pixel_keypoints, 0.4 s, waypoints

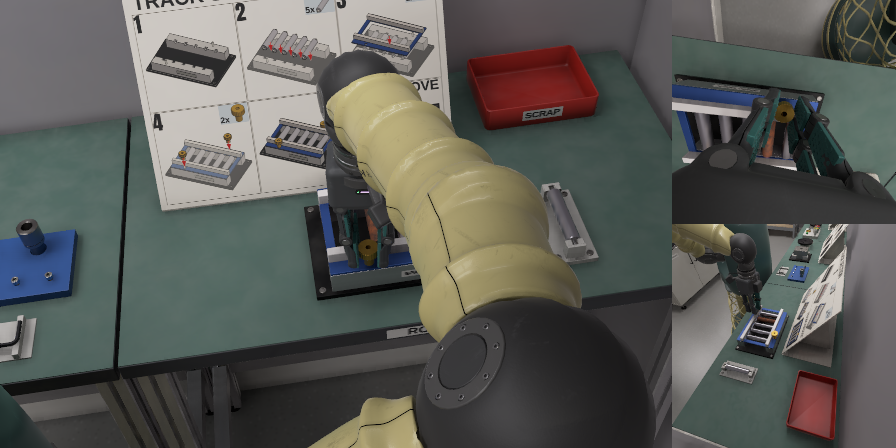R 39 23 1006, 6 67 74, -100 2 7, 22. Camera 1700, -7 -66 -74

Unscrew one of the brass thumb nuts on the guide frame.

R526421500538522503524531496
